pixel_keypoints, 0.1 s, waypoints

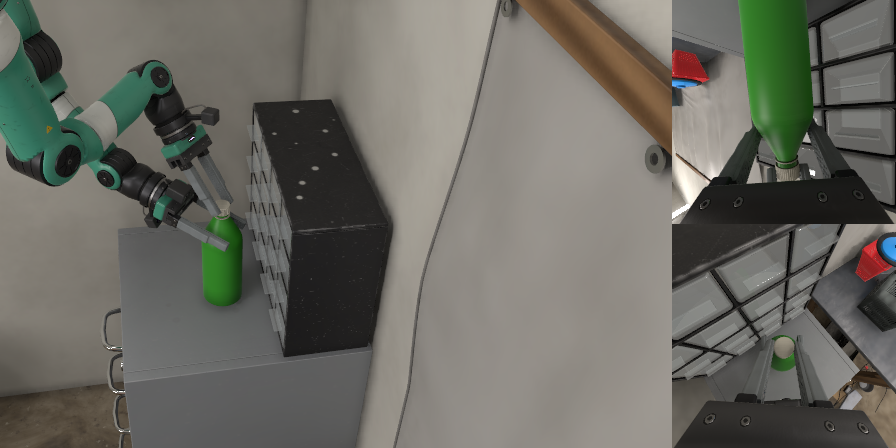R -207 -36 1355, 44 83 34, -45 53 -71, 29. L -193 17 1388, 87 48 -4, 35 -57 75, 59. Base. Camera 1916, 9 -77 -63

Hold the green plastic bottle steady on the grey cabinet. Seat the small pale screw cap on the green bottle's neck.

R361373514389466492379472509 L338465500403496498386529503 B499499500
